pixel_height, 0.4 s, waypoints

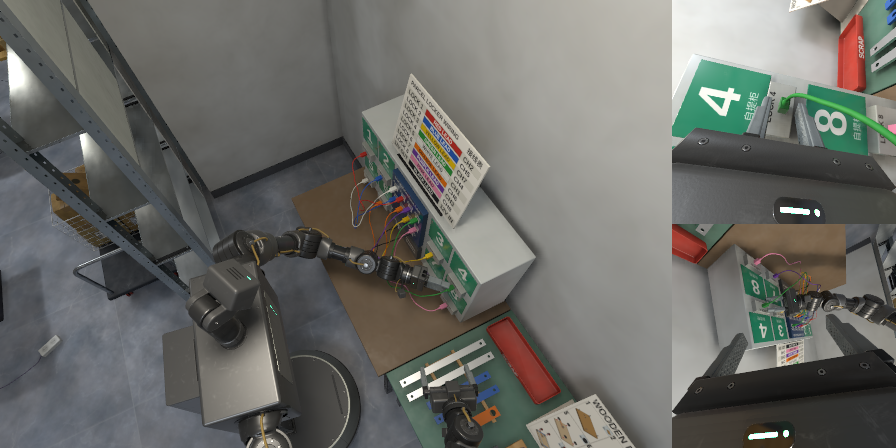R 181 1244 222, -3 57 82, -100 0 -4, 110. L 242 1401 528, 92 0 -39, 1 100 0, 34. Base. Camera 1643, -9 86 49, 100 10 0

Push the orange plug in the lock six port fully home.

R443370399500500500500 L439283245 B500500500
